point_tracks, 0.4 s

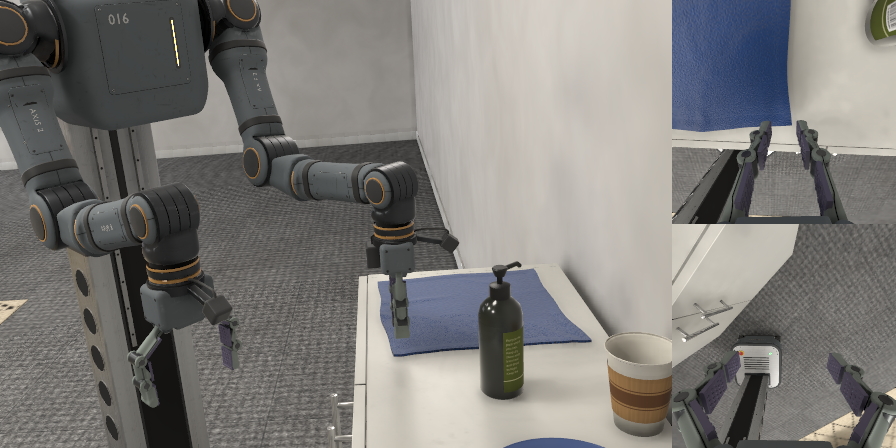R -183 205 903, 8 95 30, -74 26 -62, 106. L 105 158 1155, 9 95 30, 3 30 -95, 34. Camera 565, -8 -95 -30
0: (177.9, 297.3, 0.867)
1: (232.8, 364.6, 0.942)
2: (147.5, 404.4, 0.864)
10: (394.5, 251.0, 1.119)
11: (401.1, 327.1, 1.129)
12: (397.3, 313.0, 1.180)

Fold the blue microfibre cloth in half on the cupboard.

10: (395.3, 274.3, 1.133)
11: (403.7, 349.0, 1.144)
12: (397.1, 334.4, 1.195)
